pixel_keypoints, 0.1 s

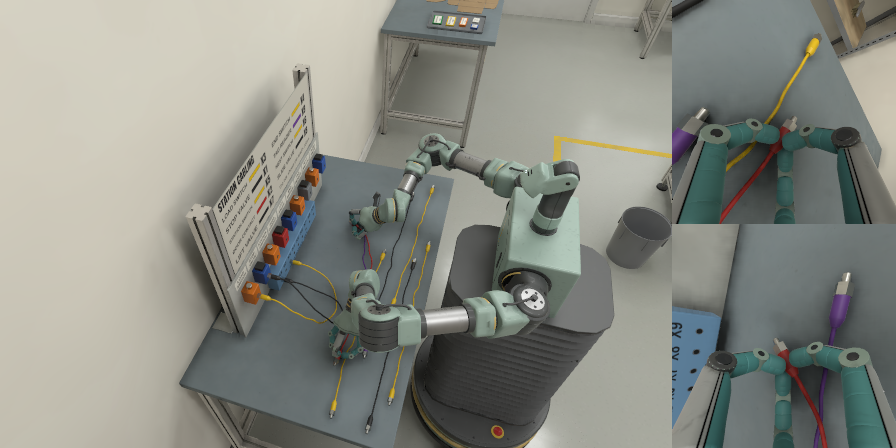R 68 4 1705, -53 21 82, 63 75 21, 9, tips 0 -7 129, 15 6 133, -13 6 133. L 6 393 1365, -33 93 17, -40 2 -92, 9, tips 0 7 129, 14 -6 133, -14 -6 133. Base. Camera 1299, -3 -66 -75

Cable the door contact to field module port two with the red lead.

R548481474527490476530495475t500503499i489496493m509496494 L520632473505689476508686470t500498500i489504493m510504493 B500500500
